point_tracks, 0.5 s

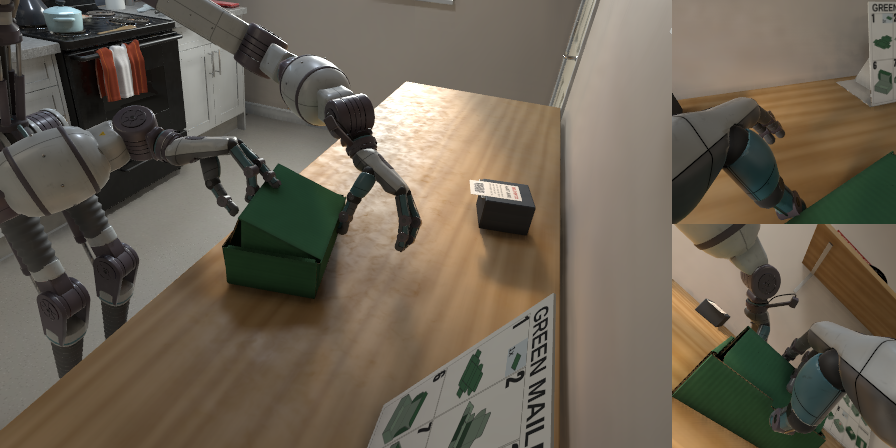R -172 -57 942, 55 83 11, 78 -47 -42, 58, tips 16 13 153, 32 116 157, 6 65 152. L 72 20 947, -25 97 5, -92 -25 30, 101, tips 21 3 153, 30 -118 155, 6 -118 155. Base. Camera 1416, 7 -85 -52
0: (212.4, 142.6, 0.930)
1: (234.1, 203.5, 0.959)
2: (261.7, 184.2, 0.926)
3: (0.016, 0.013, 0.153)
4: (0.032, 0.116, 0.157)
5: (0.006, 0.065, 0.152)
10: (386.9, 174.0, 0.941)
11: (343.2, 225.1, 0.965)
12: (400.7, 240.9, 0.929)
13: (0.021, 0.003, 0.153)
14: (0.030, -0.118, 0.155)
15: (0.006, -0.118, 0.155)
base: (0.000, 0.000, 0.000)

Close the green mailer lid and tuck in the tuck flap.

0: (213.5, 147.4, 0.934)
1: (234.6, 207.9, 0.963)
2: (261.7, 189.9, 0.932)
4: (0.030, 0.114, 0.157)
5: (0.006, 0.068, 0.154)
10: (386.8, 174.2, 0.941)
11: (342.7, 225.3, 0.965)
12: (401.1, 241.3, 0.929)
13: (0.021, 0.005, 0.152)
14: (0.030, -0.119, 0.155)
15: (0.006, -0.119, 0.155)
